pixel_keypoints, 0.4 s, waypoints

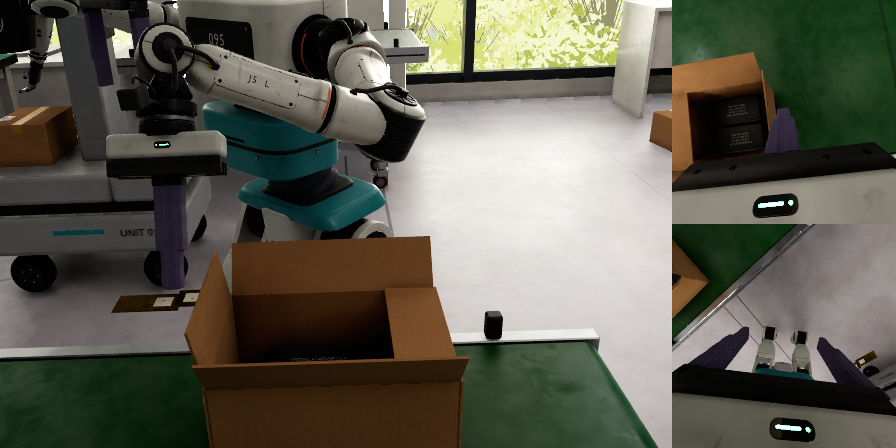R -341 -228 1090, 4 92 40, -71 -26 66, 128. L -188 63 775, 4 100 0, -100 4 1, 0. Camera 1329, -4 -92 -40

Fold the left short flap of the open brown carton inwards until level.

R278174500 L377451511370604511391603511
